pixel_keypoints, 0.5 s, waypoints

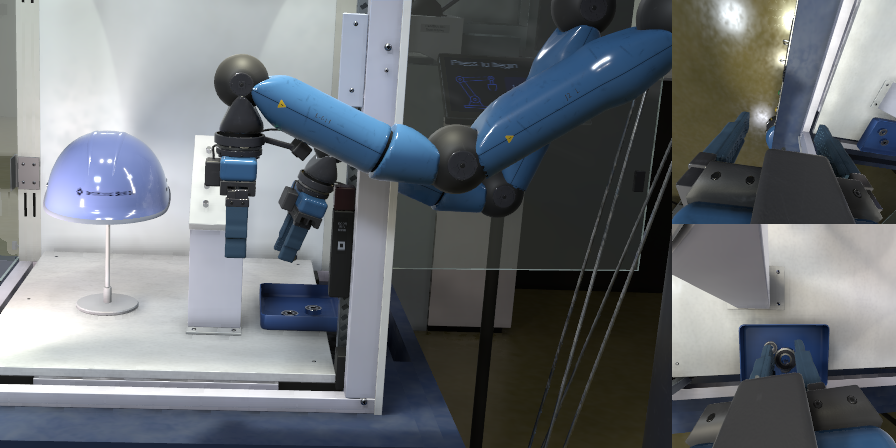R -94 48 1953, -40 87 28, -24 -40 89, 31. L -141 22 1493, -6 97 23, -8 -24 97, 94. Camera 638, 6 -97 -23

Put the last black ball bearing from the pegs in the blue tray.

R474494541449581540448576526 L403397500
